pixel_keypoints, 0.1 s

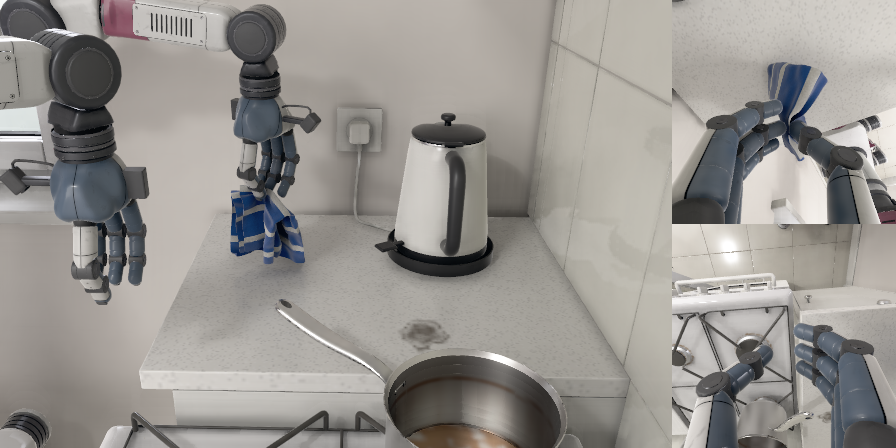R -255 62 714, 0 91 41, 2 -41 91, 22, tips 0 -21 145, 23 19 146, 0 19 146, -23 19 147. L -110 -60 1000, 0 89 46, -53 39 -75, 2, tips 0 14 145, 23 -11 147, 0 -5 145, -23 -11 147. Camera 1416, 0 -91 -41

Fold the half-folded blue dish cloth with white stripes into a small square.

R256431500267593503278569497t500499501i500500500m500500500r500500500 L425331500426444502433439498t500499500i500500500m500501500r500501500
